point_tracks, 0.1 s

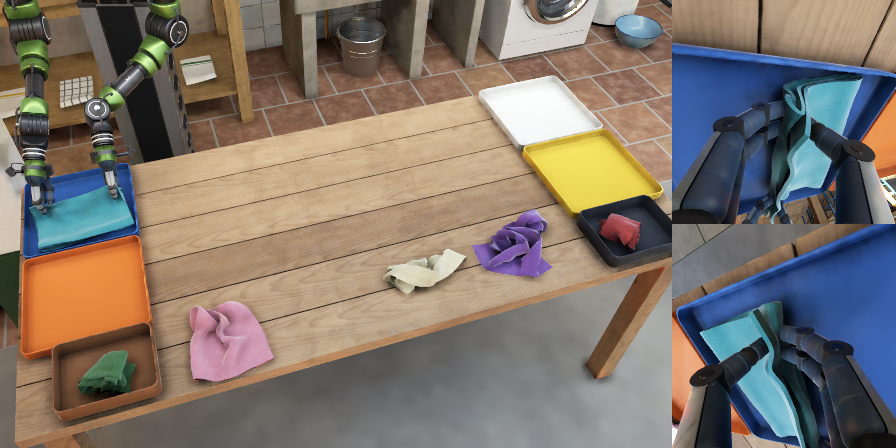R -860 -54 1856, 1 86 52, -8 -52 85, 7, tips 0 -21 145, 12 3 146, -12 2 146. L -673 -99 1896, 1 86 52, 35 48 -81, 8, tips 0 20 146, 12 -5 147, -12 -6 147. Base. Camera 1393, 0 -67 -74
0: (34.5, 168.5, 1.794)
1: (43.5, 207.1, 1.845)
2: (46.3, 202.7, 1.868)
3: (0.000, -0.021, 0.145)
4: (0.012, 0.003, 0.146)
5: (-0.012, 0.002, 0.146)
10: (104.7, 154.1, 1.834)
11: (112.8, 192.4, 1.885)
12: (112.3, 188.4, 1.907)
13: (0.000, 0.020, 0.146)
14: (0.012, -0.005, 0.147)
15: (-0.012, -0.006, 0.147)
base: (0.000, 0.000, 0.000)

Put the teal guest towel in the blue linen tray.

0: (36.3, 166.2, 1.821)
1: (45.4, 203.9, 1.874)
2: (47.5, 200.6, 1.891)
3: (0.000, -0.014, 0.143)
4: (0.012, -0.002, 0.145)
5: (-0.012, -0.003, 0.144)
10: (105.5, 152.2, 1.861)
11: (113.4, 189.3, 1.915)
12: (112.9, 186.5, 1.931)
13: (0.000, 0.011, 0.143)
14: (0.012, 0.002, 0.144)
15: (-0.012, 0.002, 0.144)
